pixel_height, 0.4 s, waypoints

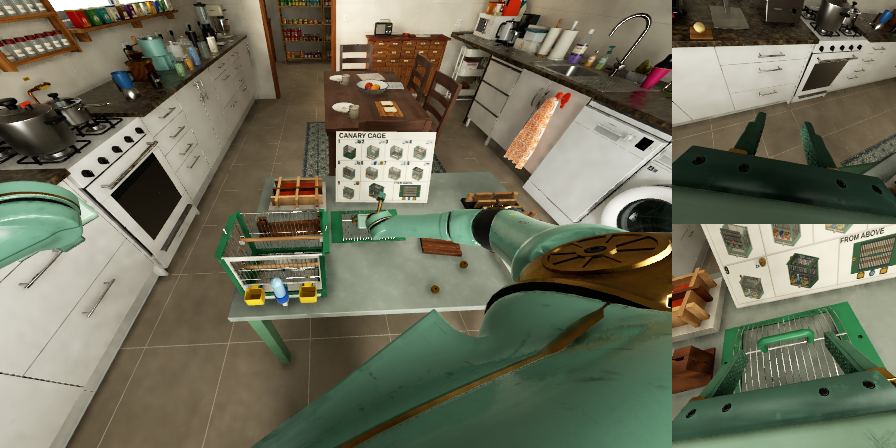R 125 616 603, -3 62 78, 100 0 5, 107. L -533 322 277, -73 57 38, 46 -1 89, 50. Base. Head -33 47. Camera 696, 0 74 68, 100 0 0

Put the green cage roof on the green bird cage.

R366215054500500500500 L054230374 B500500500
